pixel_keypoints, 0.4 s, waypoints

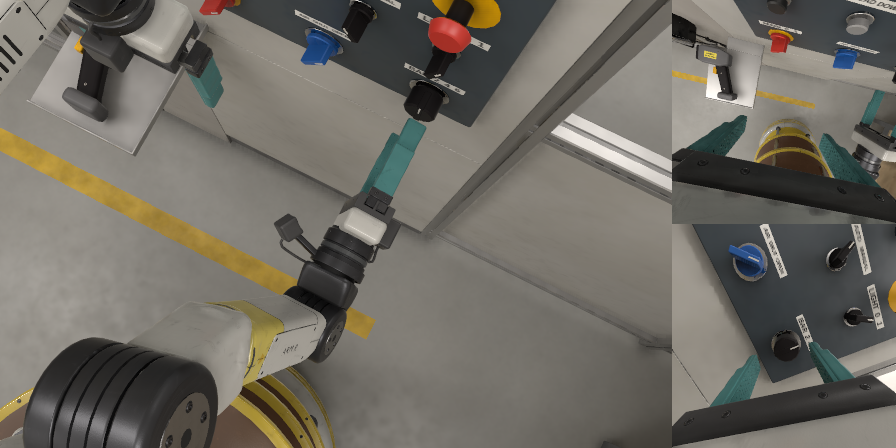R 86 -108 837, 46 -88 14, 15 -7 -99, 75. L -182 -163 695, 0 16 99, 89 45 -7, 110. Camera 1004, 0 -15 -99

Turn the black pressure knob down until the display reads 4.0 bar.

R500569546534456543550443548 L292188501381307501274227501
